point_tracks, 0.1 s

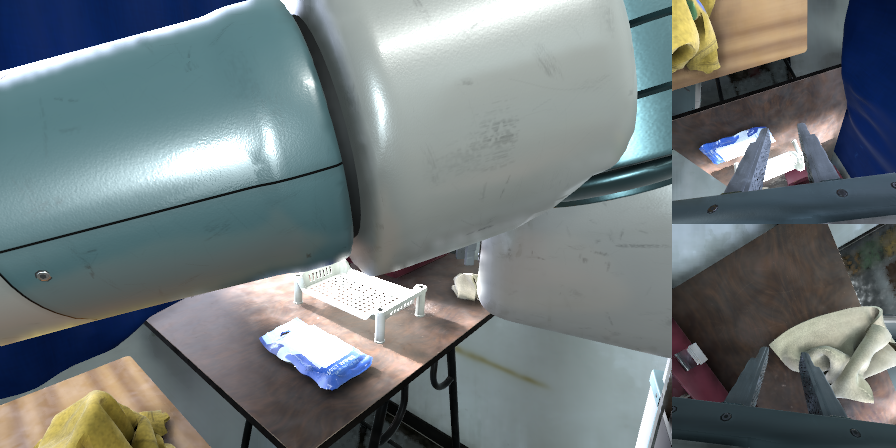R 365 96 1143, 0 97 24, 14 24 -96, 44. L -312 86 641, 25 61 75, -69 -43 58, 39. Base. Camera 461, 1 -96 -27
0: (466.9, 215.4, 1.114)
1: (458.7, 253.3, 1.174)
2: (468.9, 260.4, 1.112)
10: (85.0, 231.8, 0.551)
11: (131.4, 267.6, 0.658)
12: (146.6, 286.6, 0.623)
base: (0.000, 0.000, 0.000)

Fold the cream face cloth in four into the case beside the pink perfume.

0: (467.5, 221.8, 1.118)
1: (459.3, 259.2, 1.178)
2: (469.5, 266.7, 1.116)
10: (84.9, 231.8, 0.551)
11: (131.4, 267.6, 0.658)
12: (146.6, 286.6, 0.624)
